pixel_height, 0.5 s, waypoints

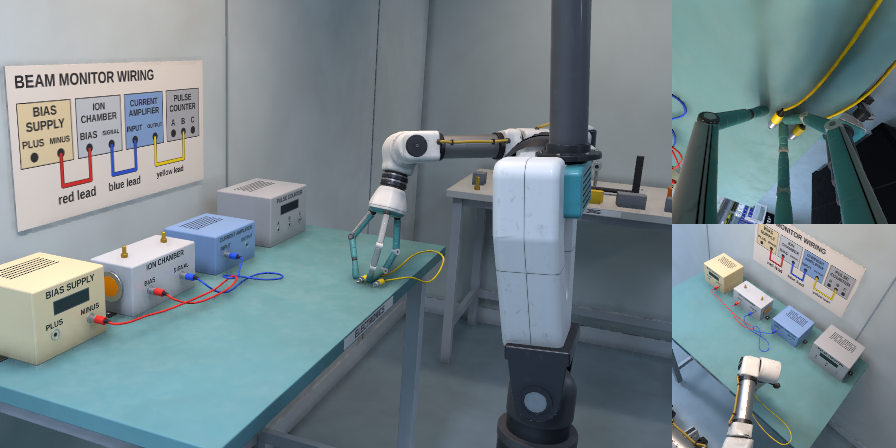R 93 513 1494, -22 93 -29, 84 3 -53, 17, tips 0 -32 200, 3 3 199, -7 3 200. Base. Camera 525, 1 26 97, 100 -4 0

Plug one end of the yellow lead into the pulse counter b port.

R369279007500500499483t500509499i499499500m505498499 B500500500
